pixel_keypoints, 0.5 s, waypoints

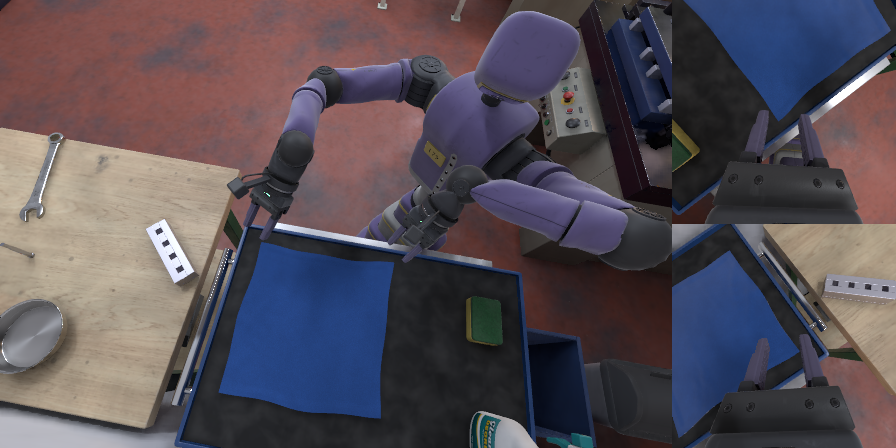R -158 6 619, -48 79 38, -78 -58 22, 35. L 130 48 617, -48 63 61, -60 -74 30, 35. Camera 769, 5 -41 -91

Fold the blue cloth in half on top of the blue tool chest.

R453463637439537629421517627 L588507644
